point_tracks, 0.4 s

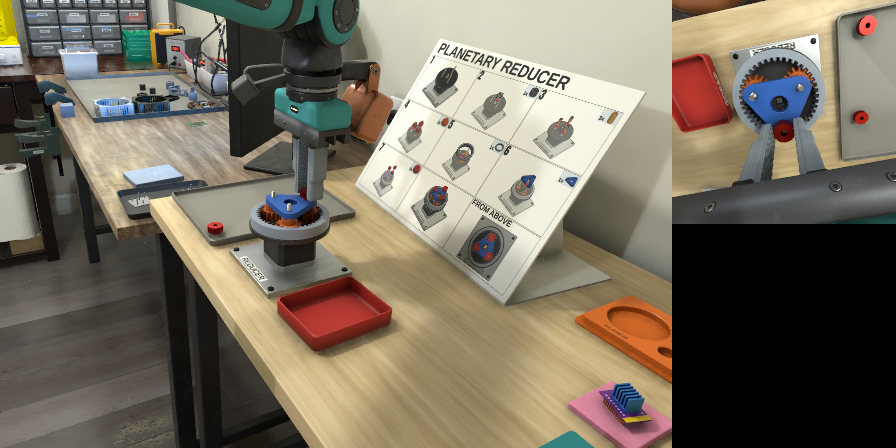R -36 -49 746, -5 90 44, -55 -39 74, 22. Camera 394, 5 -90 -43
0: (310.8, 95.5, 0.693)
1: (316.1, 191.5, 0.730)
2: (299.7, 180.7, 0.761)

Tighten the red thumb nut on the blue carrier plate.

0: (311.3, 95.7, 0.693)
1: (319.5, 193.9, 0.724)
2: (297.5, 178.9, 0.767)
